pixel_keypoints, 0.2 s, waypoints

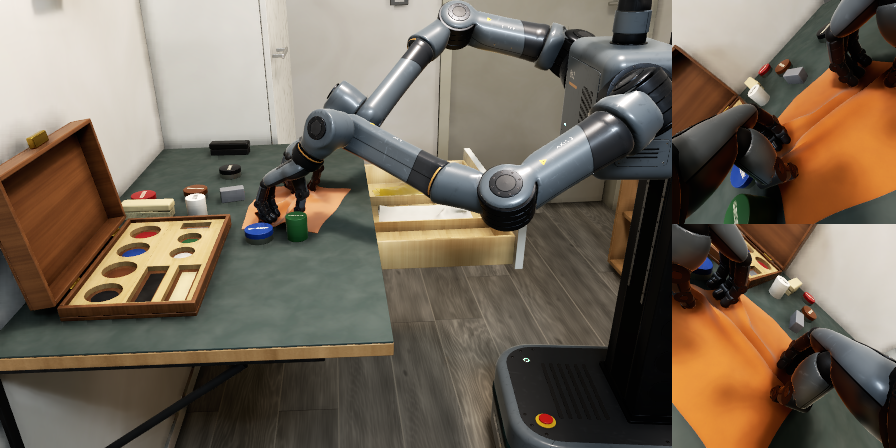R -78 -90 1359, 2 91 41, -100 5 -5, 30, tips 17 24 123, 26 70 125, 6 70 125, -15 70 121. L -106 -21 1211, 2 91 42, 96 10 -27, 30, tips 17 -23 123, 26 -71 124, 6 -70 125, -15 -70 121. Base. Camera 1296, -4 -91 -41

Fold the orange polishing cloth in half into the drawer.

R464361497480434497453436497t500491500i501509500m500509500r499509500 L446395497463479495435475498t500509500i501492500m500491500r499491500 B500500500
